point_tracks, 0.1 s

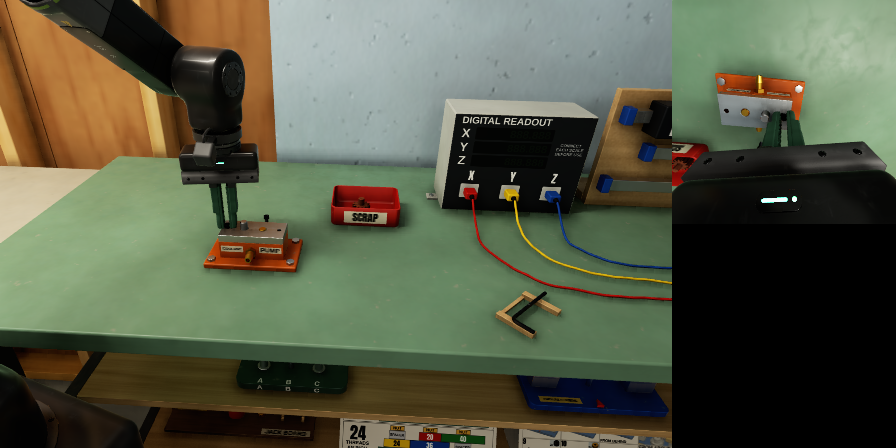R -176 -7 713, -3 87 49, -99 4 -13, 8. Camera 415, 2 -87 -49
0: (218.3, 147.6, 0.654)
1: (234.8, 218.1, 0.715)
2: (217.2, 218.8, 0.711)

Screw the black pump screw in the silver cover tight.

0: (218.2, 147.6, 0.654)
1: (237.1, 218.0, 0.715)
2: (214.4, 218.9, 0.711)
